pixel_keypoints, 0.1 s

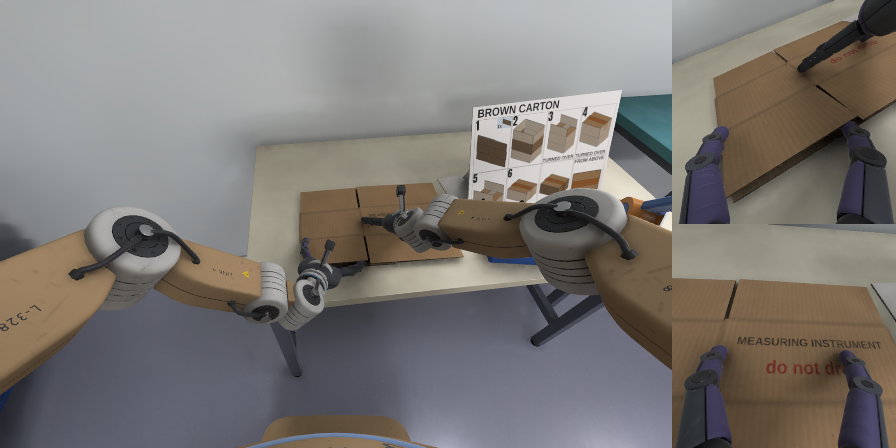R 153 -17 811, -2 -12 99, 100 -7 1, 126, tips 0 -75 146, 0 74 147. L -8 71 735, 24 -29 93, 92 37 -12, 126, tips 0 76 145, 0 -74 147. Base. Head 0 50. Camera 637, 0 -64 -77

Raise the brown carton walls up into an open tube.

R565502504528499505582491502t500503501i500500500 L481583511521556505470526497t500494503i500500500 B500500500
